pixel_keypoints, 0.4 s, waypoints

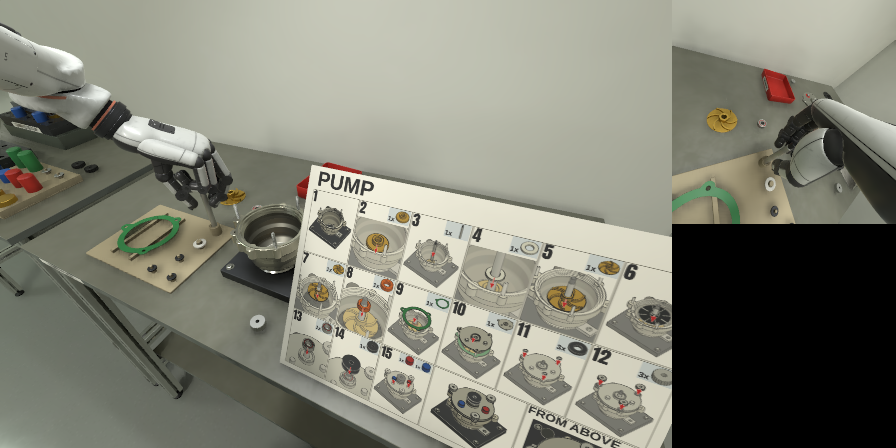R -284 -54 650, 5 78 63, 94 -24 23, 21, tips 21 47 176, 34 88 178, 9 89 178, -14 58 91, -31 56 85. Camera 1321, -5 -77 -63

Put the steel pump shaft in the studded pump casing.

R345381500353465498377456501t500495500i500503500m500503500r500499502l500500500
